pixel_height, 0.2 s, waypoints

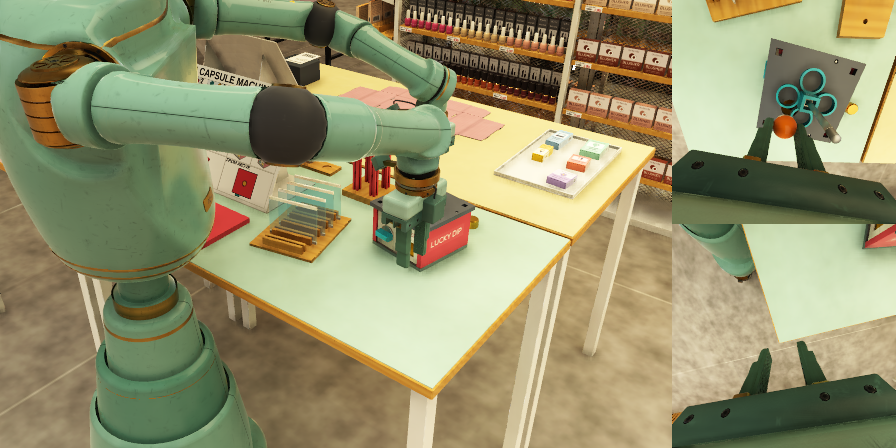R 121 608 911, 0 100 0, 65 0 76, 37. L 178 643 1227, -1 100 1, 77 0 64, 30. Base. Camera 831, 0 52 85, 100 0 0

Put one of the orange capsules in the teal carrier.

R410252223 L435185168500500499494 B500500500
